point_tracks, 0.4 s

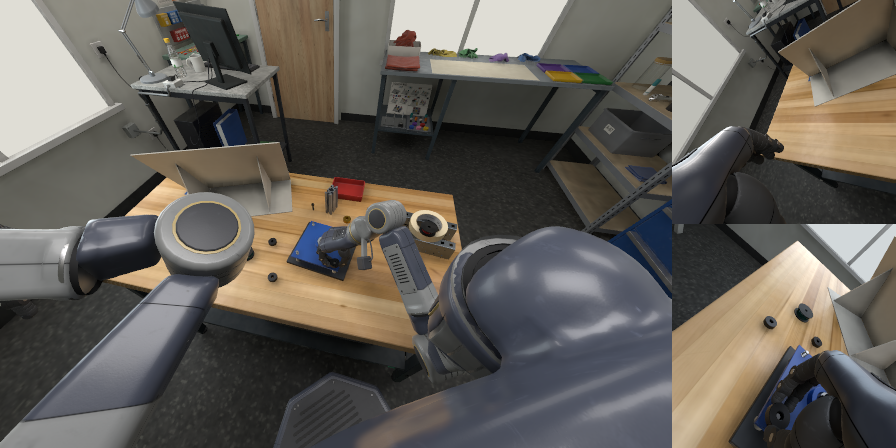R -5 108 658, 1 64 77, -97 -17 15, 20, tips 16 27 125, 24 62 125, 6 62 124, -10 42 57, -22 41 52. L -455 80 348, 0 65 76, 50 66 -56, 96, tips 15 12 123, 21 -106 124, 4 -106 125, -13 -107 122, -28 -104 102. Base. Head -30 50. Camera 1438, 0 -65 -76
0: (332.4, 235.8, 0.565)
1: (340.0, 262.2, 0.655)
2: (326.4, 259.5, 0.661)
3: (0.016, 0.027, 0.125)
4: (0.024, 0.062, 0.125)
5: (0.006, 0.062, 0.124)
6: (-0.010, 0.042, 0.057)
7: (-0.022, 0.041, 0.052)
10: (-72.0, 224.7, 0.257)
11: (25.3, 308.7, 0.316)
12: (42.9, 248.1, 0.381)
13: (0.015, 0.012, 0.123)
14: (0.021, -0.106, 0.124)
15: (0.004, -0.106, 0.125)
16: (-0.013, -0.107, 0.122)
17: (-0.028, -0.104, 0.102)
base: (0.000, 0.000, 0.000)
head: (-0.518, 0.866)

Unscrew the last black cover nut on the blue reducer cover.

0: (333.1, 235.9, 0.566)
1: (336.9, 258.7, 0.663)
2: (330.2, 263.6, 0.653)
3: (0.015, 0.046, 0.119)
4: (0.023, 0.054, 0.123)
5: (0.007, 0.058, 0.123)
6: (-0.010, 0.043, 0.056)
7: (-0.021, 0.041, 0.051)
10: (-71.0, 224.7, 0.258)
11: (25.8, 308.6, 0.316)
12: (43.3, 248.1, 0.382)
